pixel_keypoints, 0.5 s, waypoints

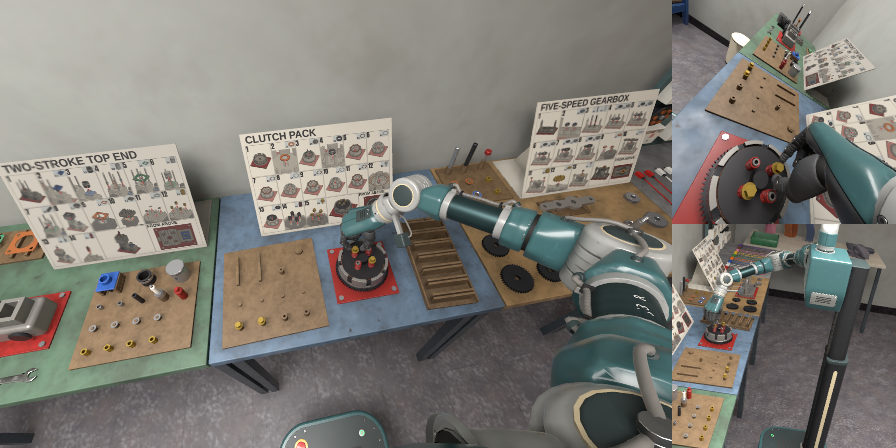R 51 59 737, 2 59 80, -100 -5 5, 9, tips 15 29 125, 15 64 126, 7 43 73, -10 40 65, -22 40 58. Base. Head -11 53. Camera 1528, 0 -60 -80

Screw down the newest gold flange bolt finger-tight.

R521490501520529508516537492t500500499i500500500m500501501r500500501l501499502 B500500500
